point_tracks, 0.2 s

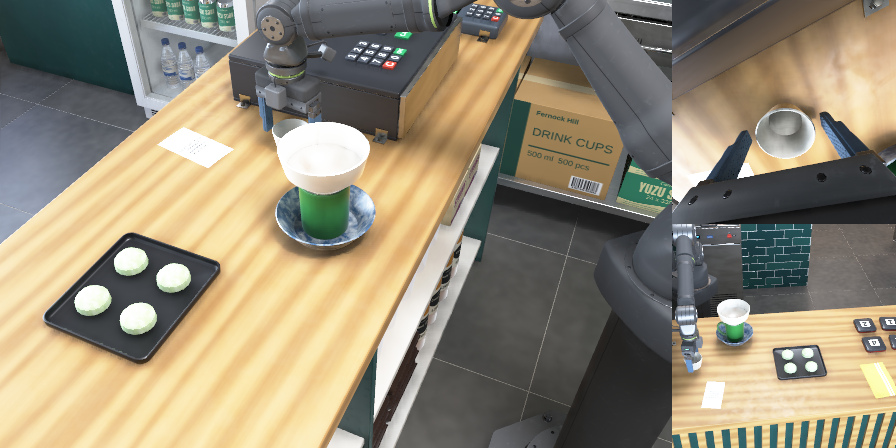R -84 -169 1219, 1 74 68, 82 38 -42, 97. Camera 729, -1 -74 -67
0: (286.2, 74.3, 1.138)
1: (265.3, 121.9, 1.244)
2: (315.6, 142.3, 1.194)

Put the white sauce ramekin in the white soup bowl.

0: (286.2, 74.2, 1.138)
1: (265.9, 122.1, 1.243)
2: (314.9, 142.0, 1.195)
